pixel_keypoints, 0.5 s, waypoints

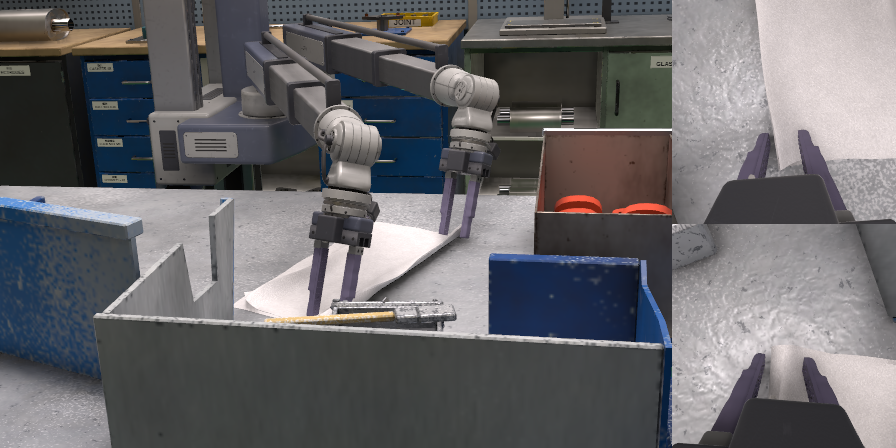R -11 124 1316, -16 99 0, -83 -13 55, 40. L 206 10 1622, -16 99 0, -82 -14 55, 30. Camera 550, -5 -95 -31

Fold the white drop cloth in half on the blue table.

R504504500497631508485628492 L628406500611506495622508505
